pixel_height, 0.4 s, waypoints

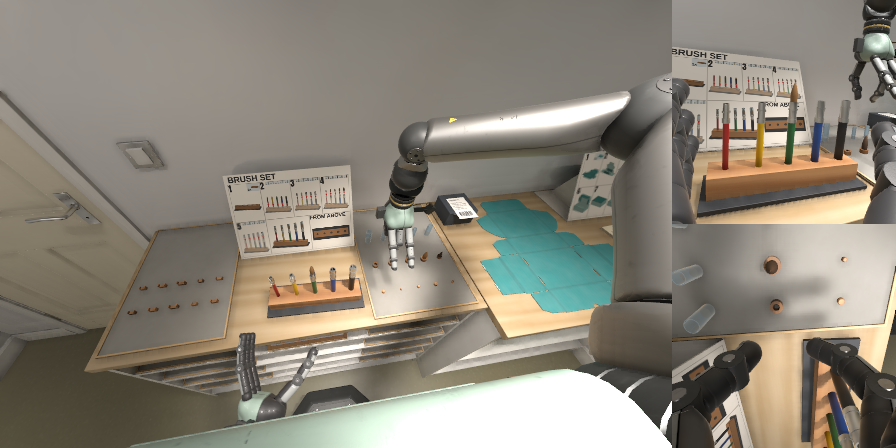R 161 524 412, 0 100 0, 15 0 -99, 32, tips 0 -26 145, 23 102 130, 0 24 147, -23 101 130. L -124 537 122, 19 -31 93, 98 0 -20, 126, tips 0 76 145, 23 -74 147, 0 -74 147, -23 -74 147. Base. Head -8 48. Camera 700, 0 74 67, 100 0 0

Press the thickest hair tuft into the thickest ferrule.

R394251079500500500499t500500500i500500500m500500500r500502498 L277347164t500500500i500499500m500500500r500500500 B500500500
